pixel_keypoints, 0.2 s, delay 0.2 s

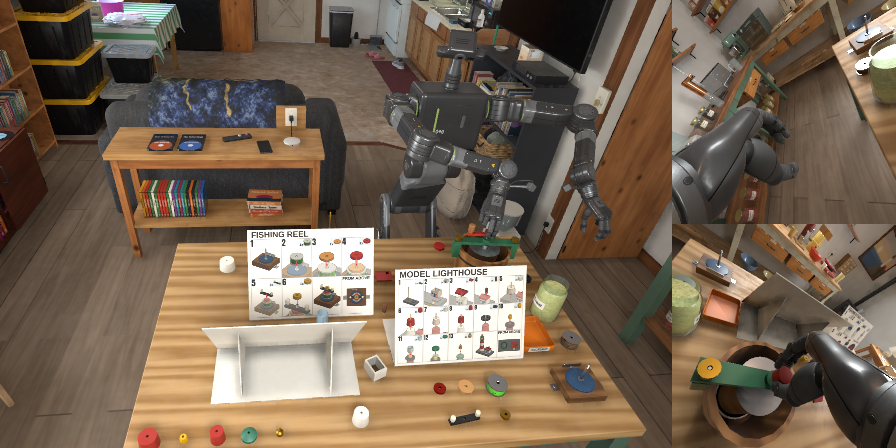R 548 30 1611, -12 83 54, -32 48 -81, 21, tips 15 26 124, 24 59 125, 7 65 125, -10 43 56, -22 42 51. L 948 35 1686, 1 88 48, -44 -43 79, 41, tips 15 -19 125, 23 -75 126, 6 -75 126, -10 -40 66, -22 -39 60. Base. Camera 1161, 6 -81 -58

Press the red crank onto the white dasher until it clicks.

R663468500652506504652517496t500491500i500513500m500509500r500500503l501498502 L761469500t500500500i500499500m500500500l500500500 B500500500
